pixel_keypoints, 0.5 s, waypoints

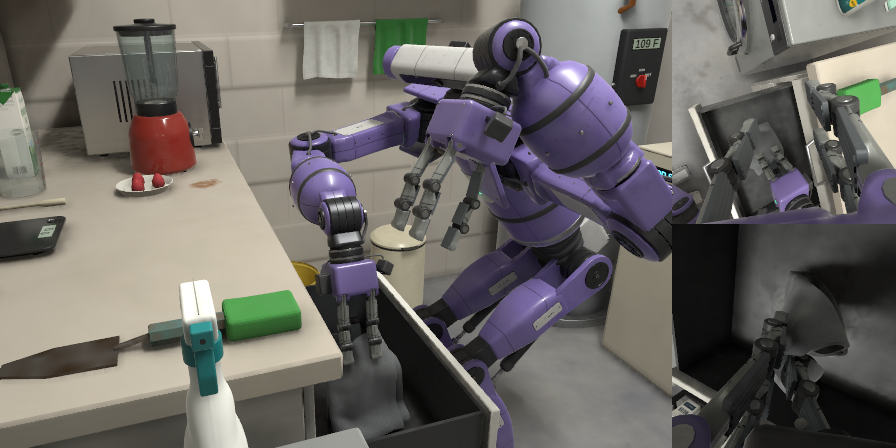R 43 231 996, 13 99 2, -28 1 96, 7. L 129 5 725, -37 93 9, -87 -31 -39, 56. Camera 1327, -2 -93 -38

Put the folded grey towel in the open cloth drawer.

R498623615505707636503701628 L630378500
